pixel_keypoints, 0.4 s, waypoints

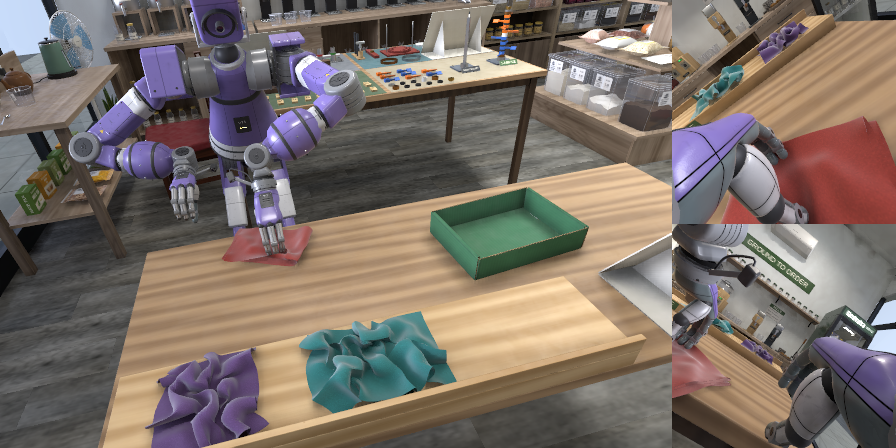R -395 -21 1126, 20 97 -12, 11 -15 -98, 43, tips 15 18 124, 21 76 125, 4 76 125, -13 77 122. L -175 50 1082, 8 83 56, -23 -53 82, 61, tips 16 -9 125, 21 -85 125, 4 -85 125, -13 -86 122. Base. Camera 658, -7 -82 -57

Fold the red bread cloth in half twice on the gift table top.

R350425500359490496354484504t500500500i500500500m500500500r500500500 L427465516431510516440535514t499504499i500500500m500500500r500500500 B500500500
